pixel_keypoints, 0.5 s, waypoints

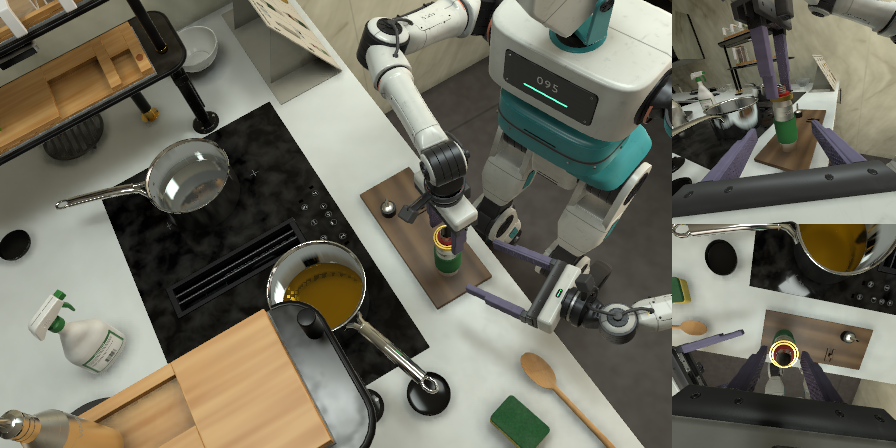R 218 20 1215, 18 45 87, -51 -72 48, 62. L 300 87 1233, -77 -35 53, 56 -78 30, 100. Base. Camera 1281, -17 -46 -87

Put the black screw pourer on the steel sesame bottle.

R604455485618523486592480486 L702599504 B500500500
